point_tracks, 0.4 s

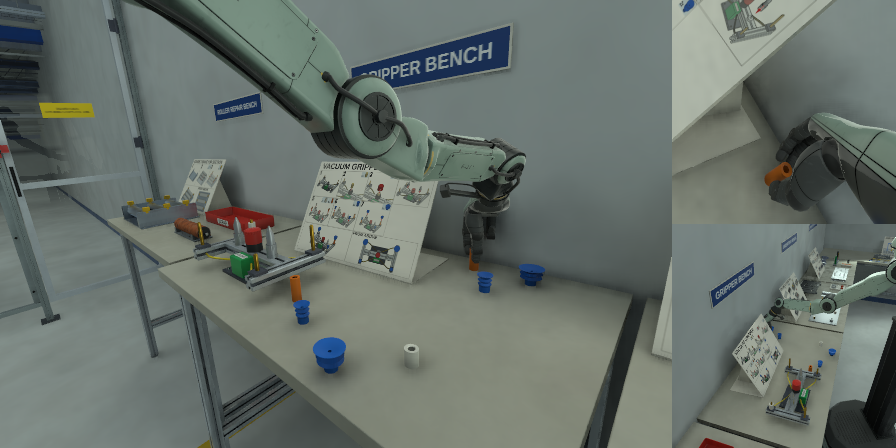R 340 68 804, 7 96 26, 26 -27 93, 31, tips 20 32 149, 31 82 149, 8 82 149, -13 48 79. Base. Camera 1193, -7 -96 -26
0: (475.8, 203.0, 0.773)
1: (474.9, 254.6, 0.781)
2: (472.2, 247.3, 0.828)
3: (0.020, 0.032, 0.149)
4: (0.031, 0.082, 0.149)
5: (0.008, 0.082, 0.149)
6: (-0.013, 0.048, 0.079)
base: (0.000, 0.000, 0.000)

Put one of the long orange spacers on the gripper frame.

0: (475.8, 203.1, 0.773)
1: (474.5, 253.5, 0.788)
2: (472.6, 248.6, 0.820)
3: (0.020, 0.042, 0.149)
4: (0.031, 0.073, 0.150)
5: (0.008, 0.073, 0.150)
6: (-0.013, 0.048, 0.080)
